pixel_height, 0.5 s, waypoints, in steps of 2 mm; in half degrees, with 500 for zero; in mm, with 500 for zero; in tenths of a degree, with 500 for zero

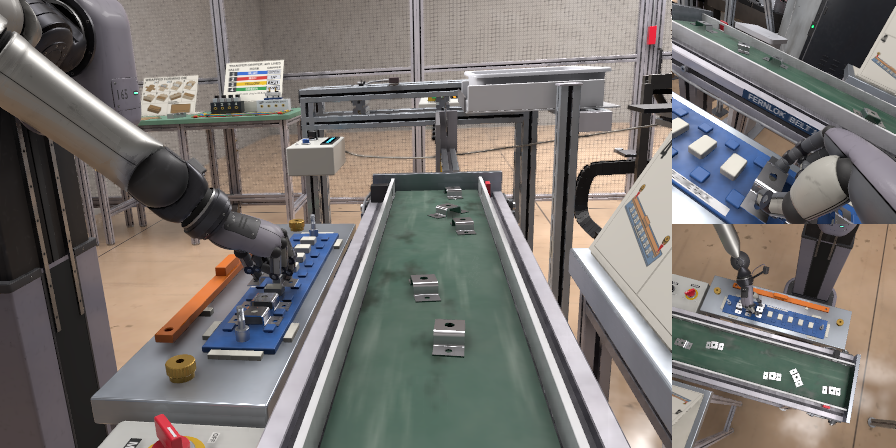R -99 261 721, 8 89 45, 99 0 -17, 15, tips 13 20 104, 13 58 105, 6 37 55, -8 35 49. Base. Camera 1138, -1 26 96, 100 5 0

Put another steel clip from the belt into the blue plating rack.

R273283432500500500485t501505499i501495499m500500500r500500500 B500500500
